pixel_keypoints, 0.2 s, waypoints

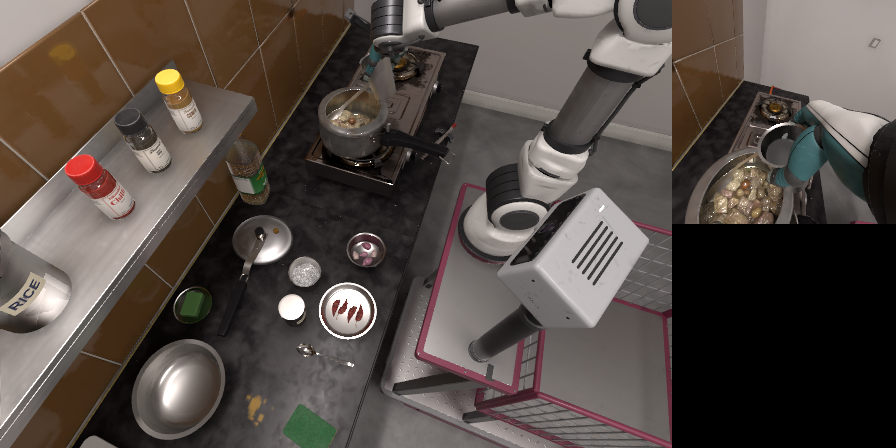R 97 -383 874, -25 33 91, 55 -73 42, 54, tips 16 10 124, 21 78 125, 4 81 125, -12 79 121. Camera 869, -3 -52 -86

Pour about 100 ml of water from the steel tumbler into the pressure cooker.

R552205507531279510543259502t503546486i499472493m500483496r500493499
